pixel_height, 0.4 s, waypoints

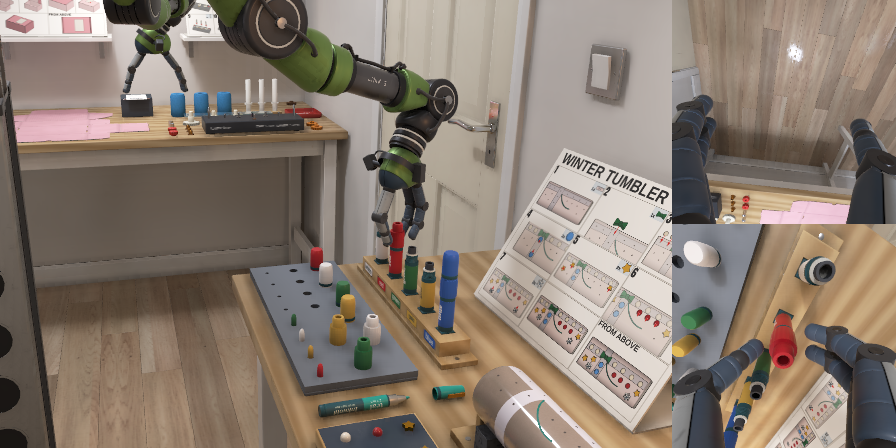R 117 419 1154, 0 100 1, 67 -1 74, 39, tips 0 -29 145, 12 28 146, -12 28 146. L -472 281 1875, 0 100 0, -93 0 -36, 126, tips 0 75 145, 12 -74 147, -12 -74 147. Base. Camera 519, 1 33 94, 100 -2 0

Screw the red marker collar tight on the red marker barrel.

R397232101500417500499t500499500i500500500m500500500 L155086238500500500500 B500500500
